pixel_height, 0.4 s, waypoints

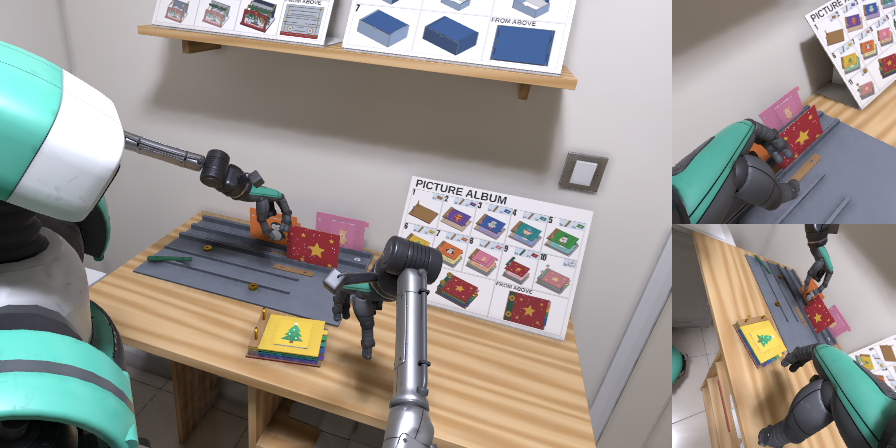R 69 512 615, 0 100 -2, -39 2 92, 86, tips 16 -4 124, 24 97 126, 6 97 125, -10 41 66, -21 39 60. L -99 534 993, 27 96 -6, -60 12 -79, 28, tips 15 -25 124, 24 -67 125, 6 -69 126, -10 -40 66, -22 -39 60. Base. Camera 679, 3 45 89, 100 -8 0

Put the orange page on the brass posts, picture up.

R353330168500500500499t500500500i500500500m500500500r500500500l501500500 L285206162495461492488t501491498i499507499m500506499r500500498l500500499 B500500500
